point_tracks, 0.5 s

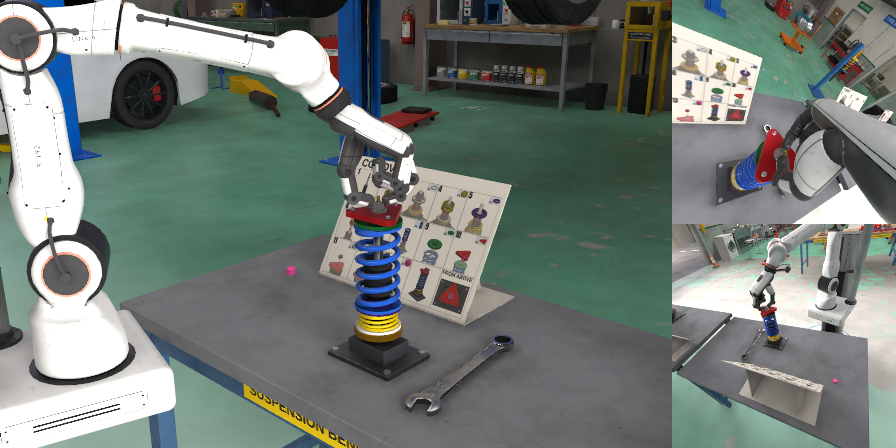R 77 -29 1324, 2 95 31, 99 -6 12, 3, tips 23 47 155, 26 82 156, 9 62 93, -14 58 82, -31 59 75. Camera 1391, -2 -95 -31
0: (378.4, 138.9, 1.287)
1: (372.4, 207.0, 1.322)
2: (385.2, 206.2, 1.325)
3: (0.023, 0.047, 0.155)
4: (0.026, 0.082, 0.156)
5: (0.009, 0.062, 0.093)
6: (-0.014, 0.058, 0.082)
7: (-0.031, 0.059, 0.075)

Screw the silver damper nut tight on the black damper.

0: (377.9, 140.1, 1.287)
1: (372.4, 207.7, 1.325)
2: (383.8, 207.8, 1.323)
3: (0.028, 0.072, 0.142)
4: (0.030, 0.060, 0.143)
5: (0.009, 0.064, 0.089)
6: (-0.014, 0.060, 0.080)
7: (-0.030, 0.059, 0.073)
